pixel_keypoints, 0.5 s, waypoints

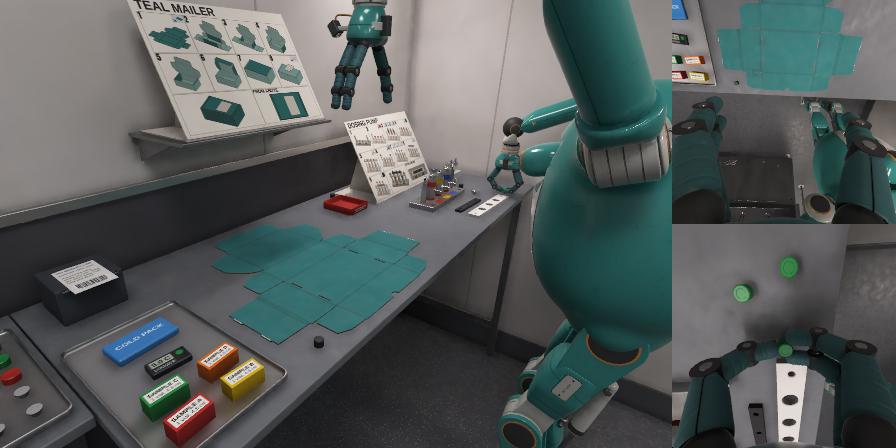R 620 -117 1467, 1 92 39, 79 23 -57, 5, tips 0 -13 129, 12 10 130, -12 9 130. L 55 -231 727, -1 92 38, 62 -29 73, 126, tips 0 75 145, 12 -74 147, -12 -74 147. Base. Camera 461, 0 -92 -38

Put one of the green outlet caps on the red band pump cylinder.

R662390477656438476660439479t500506498i500494498m500496498 L532202499 B500500500
